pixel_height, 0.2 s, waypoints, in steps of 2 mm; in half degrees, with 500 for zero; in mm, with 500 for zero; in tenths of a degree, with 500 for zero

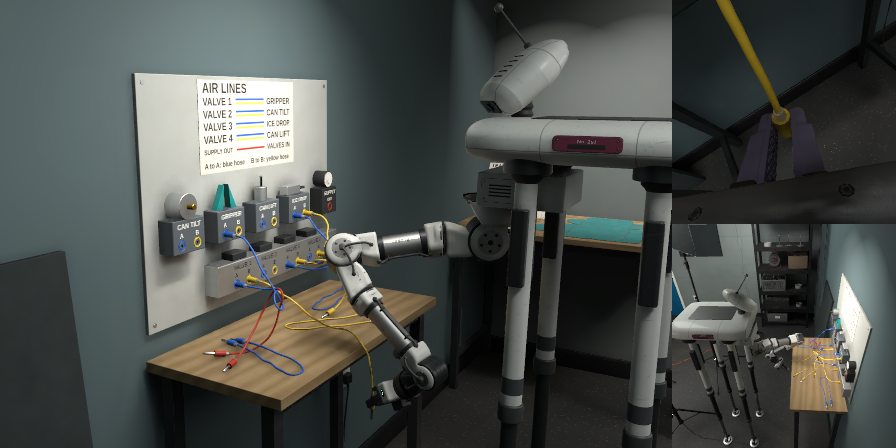R 97 766 1573, -54 61 58, 78 10 62, 13. Base. Camera 1491, 0 19 98, 100 0 0

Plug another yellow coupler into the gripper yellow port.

R377388384495500496487 B500500500
